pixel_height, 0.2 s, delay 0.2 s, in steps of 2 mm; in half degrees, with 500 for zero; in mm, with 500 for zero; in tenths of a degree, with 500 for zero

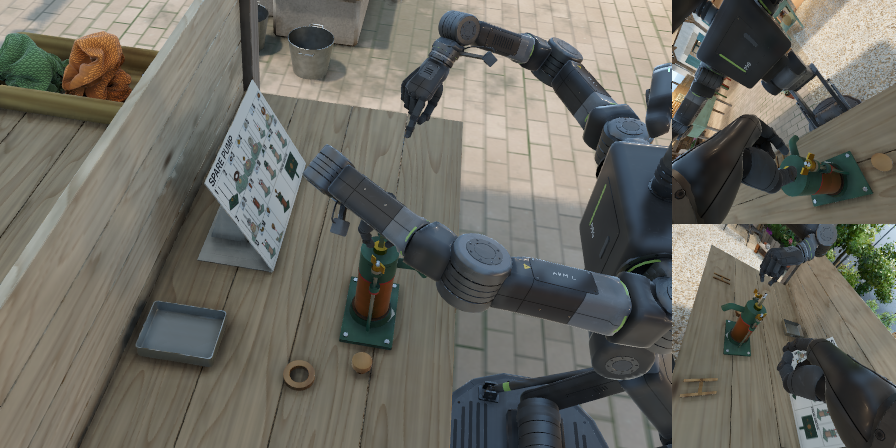R 246 897 1232, -6 100 -6, -66 -9 -75, 0, tips 33 78 94, 29 110 121, 5 40 64, -10 38 58, -22 38 55. L 141 933 878, 3 99 15, -100 3 -1, 9, tips 15 -30 125, 15 -64 125, 6 -44 74, -10 -40 66, -21 -39 59. Base. Camera 2000, 4 71 70, 100 -6 0

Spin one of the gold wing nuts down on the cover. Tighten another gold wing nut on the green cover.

R419121551500500500500t500500501i500500500m500500501r500500500l500500500 L379242533500494499499t500500500i499500500m500500499r500500499l499500499 B500500500
